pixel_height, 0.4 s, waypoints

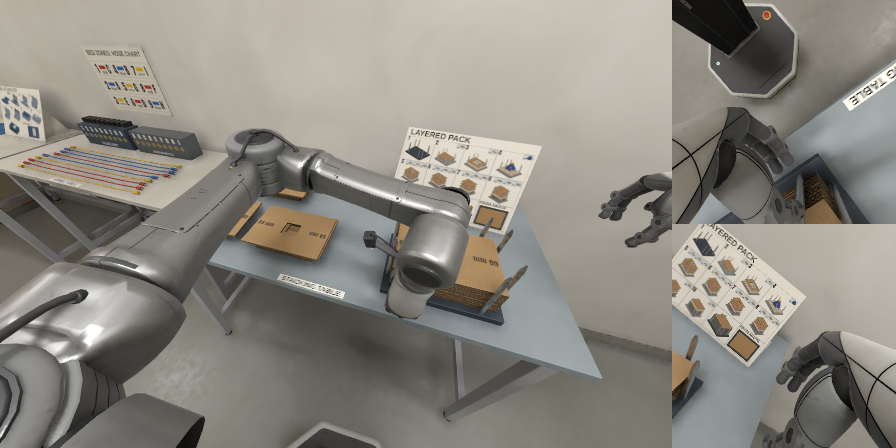R 548 289 319, 1 100 8, 33 -8 94, 56, tips 13 15 134, 26 87 135, 7 87 135, -11 43 71. L 142 436 295, 26 60 76, 19 -80 57, 38, tips 14 -23 134, 26 -77 136, 7 -77 136, -11 -43 71. Base. Head 14 41. Camera 553, 0 66 75, 100 0 0

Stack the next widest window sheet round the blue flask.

R621225263500500500501t500500500i500500500m500499500r500500500 L342256107500499501501t500501499i500500500m500501500r500500500 B500500500 E499500
